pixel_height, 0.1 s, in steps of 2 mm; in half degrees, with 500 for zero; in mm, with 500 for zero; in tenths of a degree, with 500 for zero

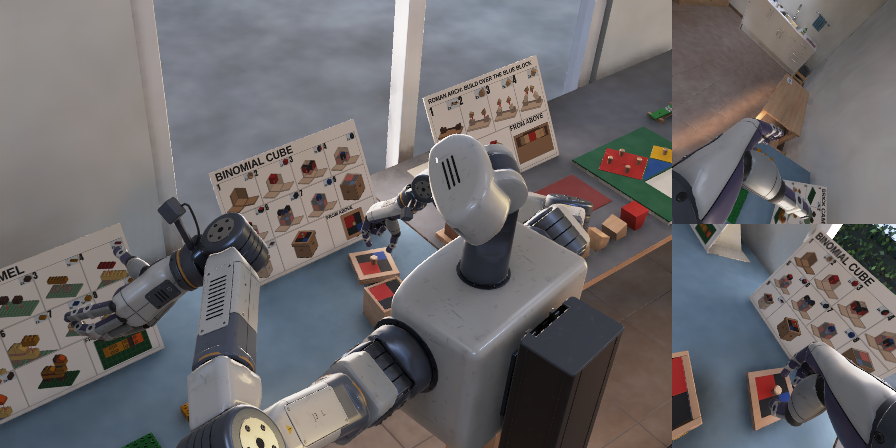R 122 1387 1627, -3 100 -7, -92 0 40, 22, tips 15 21 124, 15 72 125, 6 43 74, -10 40 66, -21 39 59. L -327 870 926, -77 34 54, 43 -35 83, 96, tips 15 12 123, 21 -106 124, 4 -106 125, -13 -107 122, -28 -104 102. Base. Camera 2225, 1 63 78, 100 -1 0

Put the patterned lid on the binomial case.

R376242415505480498499t500499500i500500500m500500500r500500501l500500500 L097284677 B500500500
